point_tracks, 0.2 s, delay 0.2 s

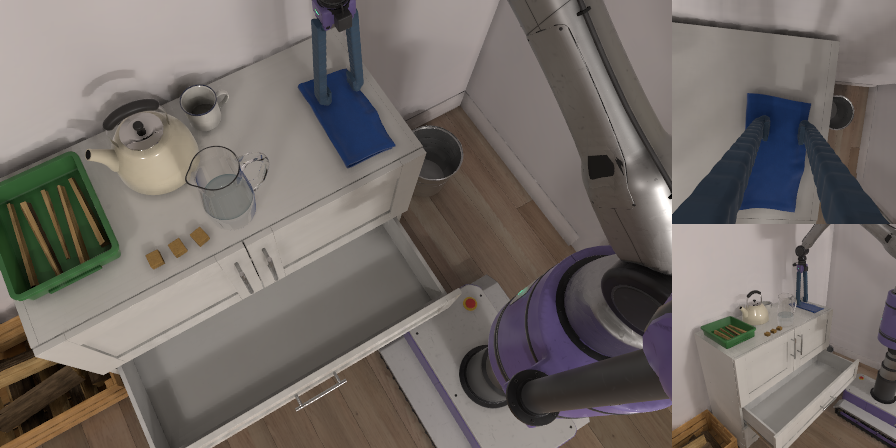R 8 -346 1358, 4 35 94, 88 -45 13, 60. Camera 2021, 1 -37 -93
0: (336.2, 55.6, 1.245)
1: (324.1, 92.6, 1.353)
2: (352.0, 79.3, 1.363)

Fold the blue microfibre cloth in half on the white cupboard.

0: (334.2, 56.2, 1.244)
1: (323.6, 92.8, 1.353)
2: (351.0, 79.2, 1.361)
